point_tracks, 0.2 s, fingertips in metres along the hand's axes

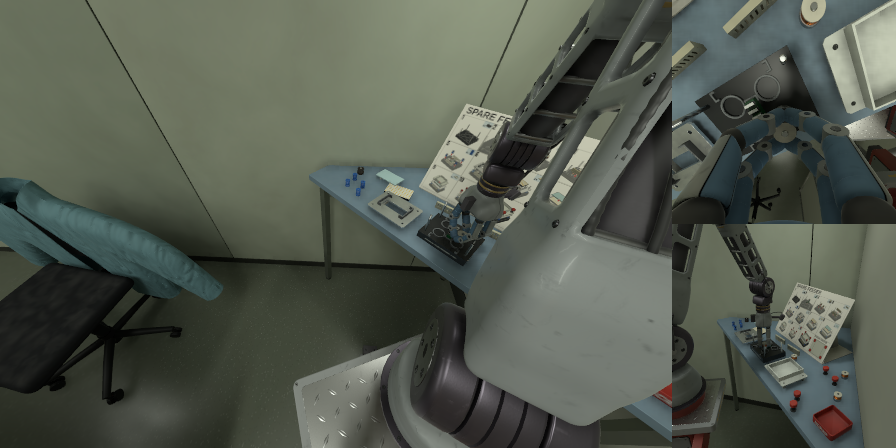R 340 27 601, 0 69 73, 26 70 -66, 0, tips 18 -5 147, 18 7 147, -18 6 147, -18 -5 147. Base. Camera 527, 0 -69 -73
0: (483.1, 198.9, 0.514)
1: (459.2, 230.4, 0.608)
2: (463.9, 235.9, 0.594)
3 thumb: (0.018, -0.005, 0.147)
4 index: (0.018, 0.007, 0.147)
5 middle: (-0.018, 0.006, 0.147)
6 ring: (-0.018, -0.005, 0.147)
base: (0.000, 0.000, 0.000)

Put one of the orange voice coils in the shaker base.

0: (481.2, 201.2, 0.519)
1: (457.8, 232.1, 0.613)
2: (462.5, 237.6, 0.600)
3 thumb: (0.018, 0.005, 0.143)
4 index: (0.018, -0.007, 0.141)
5 middle: (-0.018, -0.007, 0.141)
6 ring: (-0.018, 0.008, 0.141)
